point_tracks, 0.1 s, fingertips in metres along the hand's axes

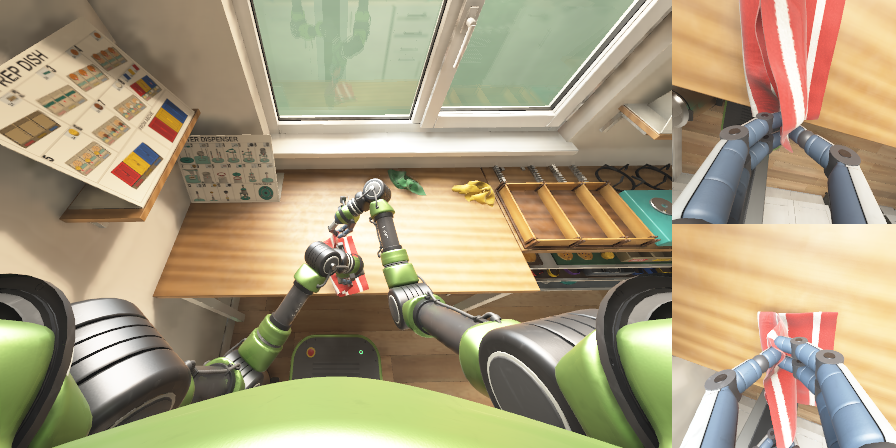R 12 36 864, -24 57 78, 93 -10 36, 0, tips 0 -10 144, 12 -2 145, -12 -2 146. L 46 189 778, 5 52 85, 97 -23 8, 0, tips 0 9 145, 12 -3 147, -12 -1 146. Base. Head 0 58. Camera 1640, 0 -53 -85
0: (347.0, 213.4, 0.769)
1: (335.8, 232.6, 0.860)
2: (340.6, 232.0, 0.867)
3 thumb: (0.000, -0.010, 0.144)
4 index: (0.012, -0.002, 0.145)
5 middle: (-0.012, -0.002, 0.146)
10: (348.2, 265.1, 0.676)
11: (351.0, 276.7, 0.779)
12: (345.4, 278.1, 0.777)
13 thumb: (0.000, 0.009, 0.145)
14 index: (0.012, -0.003, 0.147)
15 middle: (-0.012, -0.001, 0.146)
base: (0.000, 0.000, 0.000)
head: (-0.001, 1.013)

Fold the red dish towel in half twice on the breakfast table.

0: (353.4, 213.6, 0.784)
1: (341.5, 232.5, 0.874)
2: (346.2, 231.9, 0.882)
3 thumb: (0.000, 0.017, 0.128)
4 index: (0.012, -0.022, 0.133)
5 middle: (-0.012, -0.023, 0.132)
10: (354.0, 264.5, 0.692)
11: (355.9, 275.9, 0.795)
12: (350.3, 277.3, 0.793)
13 thumb: (0.000, -0.019, 0.127)
14 index: (0.012, 0.021, 0.132)
15 middle: (-0.012, 0.022, 0.132)
